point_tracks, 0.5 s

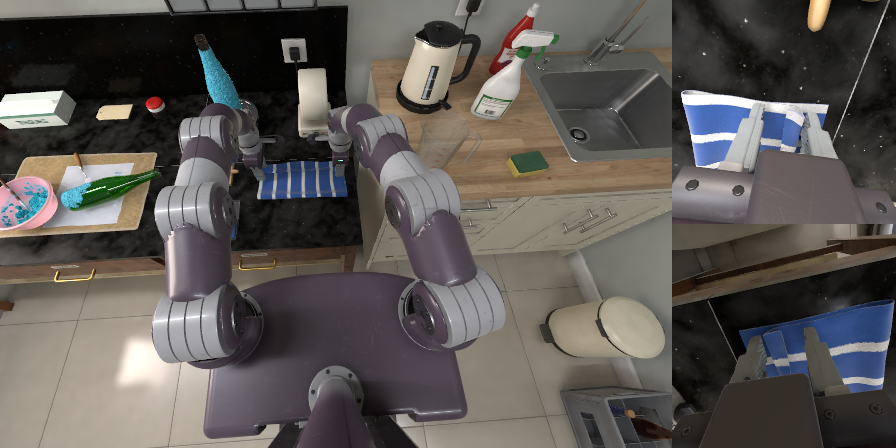R 12 -197 965, 0 39 92, 3 92 -39, 40. L -256 -181 959, 1 43 90, -2 -90 43, 40. Camera 818, 0 -42 -91
0: (339.1, 143.9, 0.855)
1: (338.2, 159.0, 0.977)
2: (338.9, 173.7, 0.954)
10: (250.9, 146.8, 0.850)
11: (261.5, 163.3, 0.972)
12: (259.9, 177.6, 0.946)

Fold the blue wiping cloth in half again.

0: (337.9, 137.6, 0.856)
1: (336.7, 149.3, 0.980)
2: (337.6, 164.8, 0.964)
10: (250.9, 139.9, 0.854)
11: (261.2, 153.9, 0.977)
12: (260.2, 168.8, 0.957)
